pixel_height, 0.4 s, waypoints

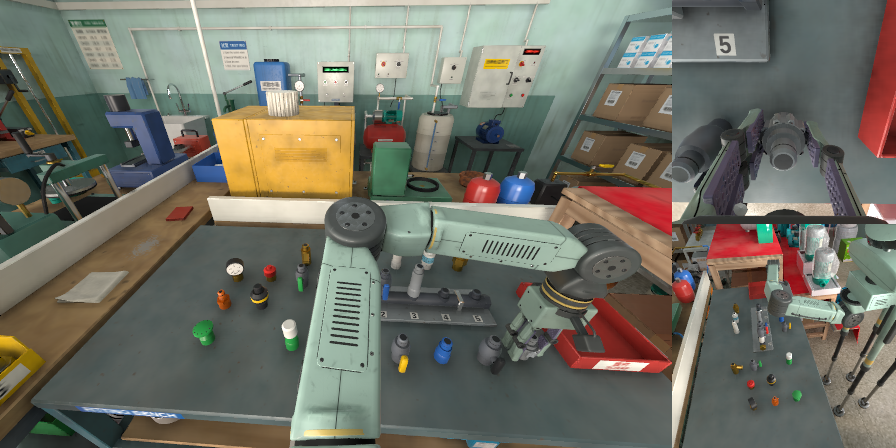R 388 480 286, -1 100 0, 100 0 -6, 41. Base. Camera 515, 0 54 84, 100 0 0

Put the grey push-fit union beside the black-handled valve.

R524346032500500500490 B500500500
